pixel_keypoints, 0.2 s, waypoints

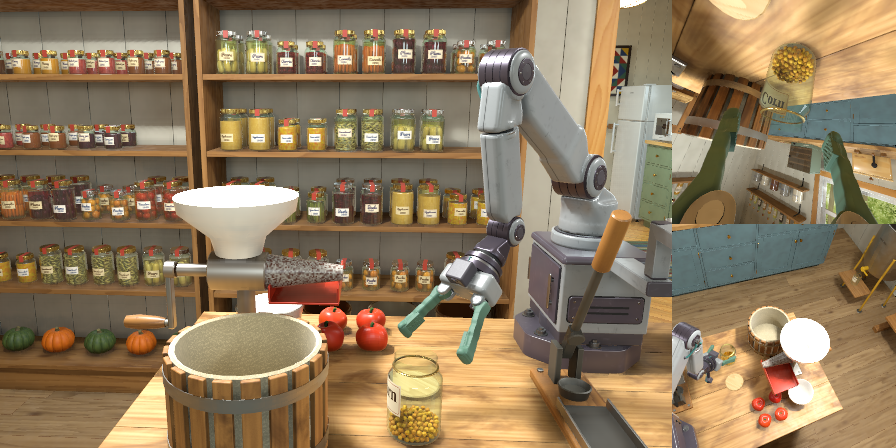R 146 172 815, -58 75 -31, 63 17 -76, 100. Camera 487, 0 -97 -22

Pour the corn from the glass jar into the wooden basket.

R637590505567662502628704503
